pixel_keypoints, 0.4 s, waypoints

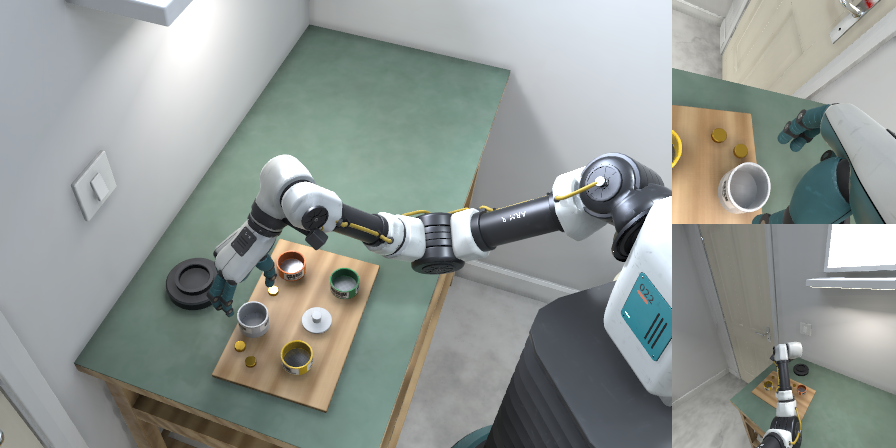R -150 120 1203, -1 64 76, -78 47 -41, 72, tips 15 3 125, 24 90 126, 6 91 125, -10 40 66, -22 39 60. Base. Camera 1103, 1 -65 -76

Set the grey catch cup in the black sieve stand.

R408541516437583515391626514t500500500i500501500m500500500r500500500l501500500
